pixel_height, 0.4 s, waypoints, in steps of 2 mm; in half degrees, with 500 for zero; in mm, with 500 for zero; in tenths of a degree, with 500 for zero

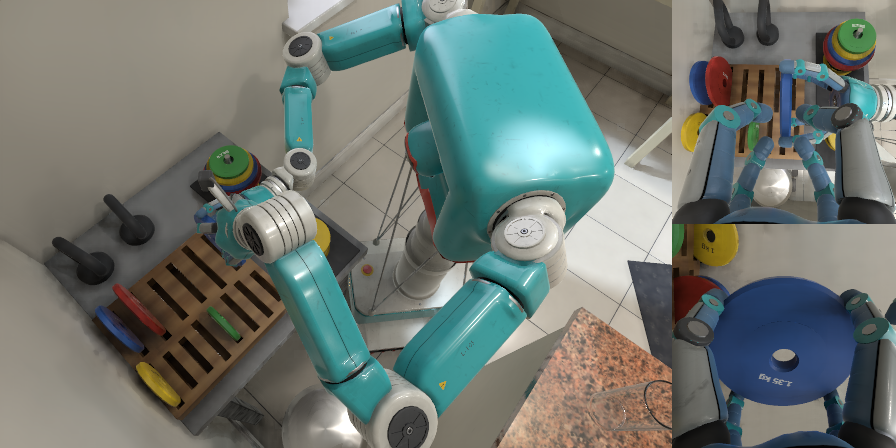R -201 692 336, -65 -2 -76, -31 -90 30, 120, tips 0 -67 124, 66 0 124, 0 66 124, -66 0 124. L -165 595 303, -50 79 37, 3 -41 91, 33, tips 0 23 122, 23 0 123, 0 -23 123, -23 0 122. Base. Camera 1670, 2 88 47, 100 -2 0

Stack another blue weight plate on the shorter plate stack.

R241224487539500465485t500531502i453502498m500452498r547502498 L227229540500500500502t500500501i501500501m500500500r499500501 B500500500
